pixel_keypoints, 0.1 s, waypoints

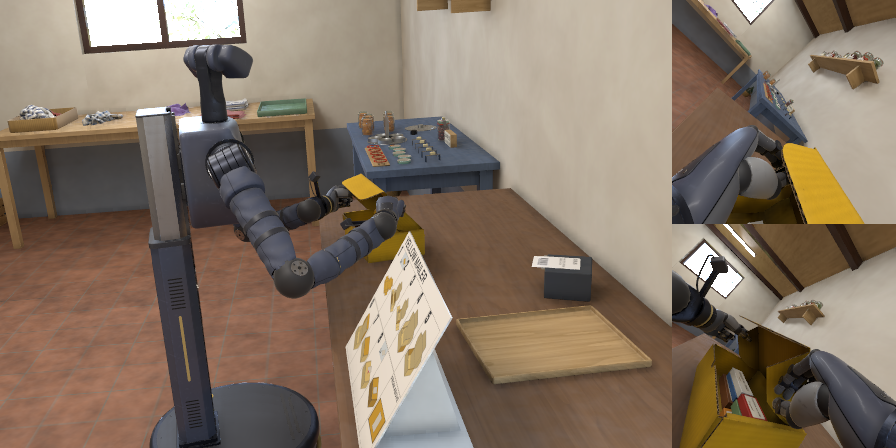R 148 -11 2003, 18 40 90, 7 -92 40, 3, tips 15 37 124, 21 56 126, 4 56 125, -12 56 122, -28 59 110. L 82 -106 2221, 97 -11 21, 23 30 -93, 0, tips 15 -42 124, 23 -55 126, 6 -54 125, -10 -43 56, -22 -42 51. Base. Camera 1517, -6 -95 -31

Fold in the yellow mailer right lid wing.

R546467500551501499551486500t500500501i499501500m500503501r500501500l500501500 L488455500525452500524449500t498470484i497514494m498517490r500500500l501502502 B500500500
